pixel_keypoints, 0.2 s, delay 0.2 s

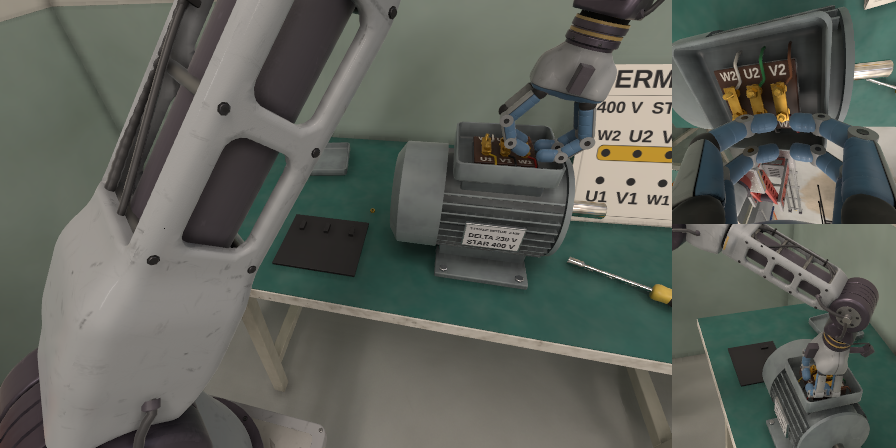R 288 -106 528, -15 76 63, 92 33 -18, 11, tips 19 -14 130, 18 13 130, -18 14 131, -18 -13 131. Base. Camera 535, -7 -73 -68

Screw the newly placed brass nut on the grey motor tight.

R722266514691397485709389514t500500500i500499500m500500500r500500500 B500500500
